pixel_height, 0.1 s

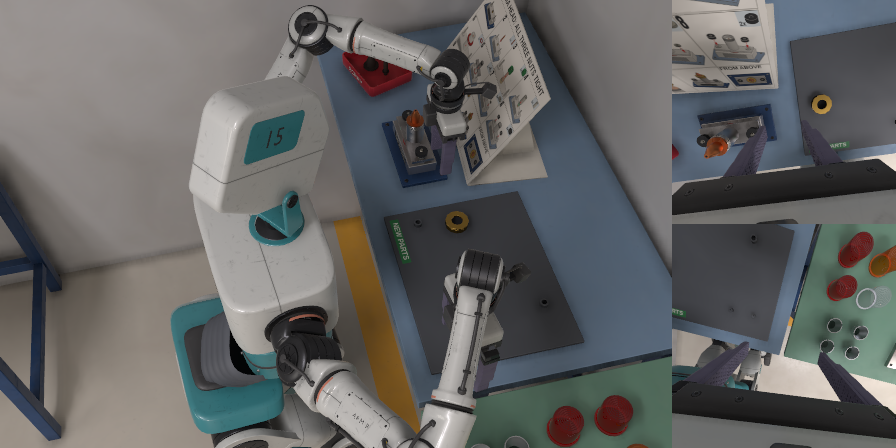R 173 1253 631, 0 100 0, 32 0 -95, 128. L 174 1303 1129, 0 100 1, 19 1 -98, 64. Base. Camera 1425, -4 81 59, 100 4 0

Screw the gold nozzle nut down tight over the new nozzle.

R464349173500500500500 L447177096499501499500 B500500500
